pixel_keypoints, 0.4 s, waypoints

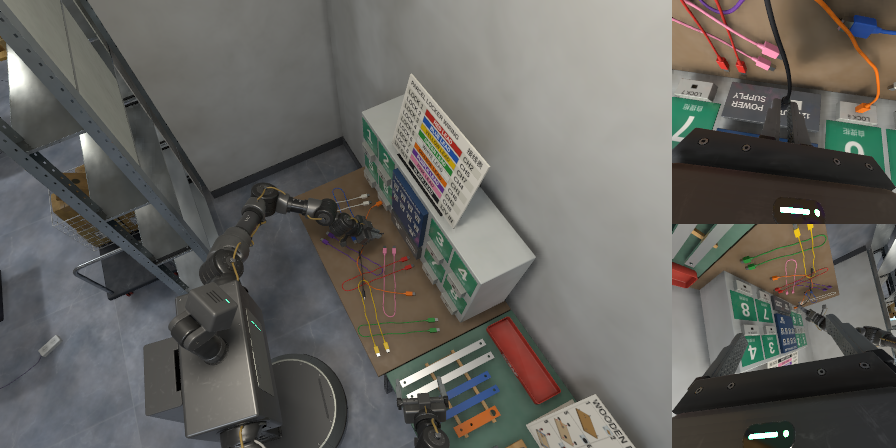R 244 469 1236, 2 -43 90, -99 8 6, 110. L 170 41 1727, 72 18 67, -26 -83 50, 11. Base. Camera 1643, -10 -49 -86

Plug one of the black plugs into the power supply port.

R588786500 L528505519545507519547512522 B500500500
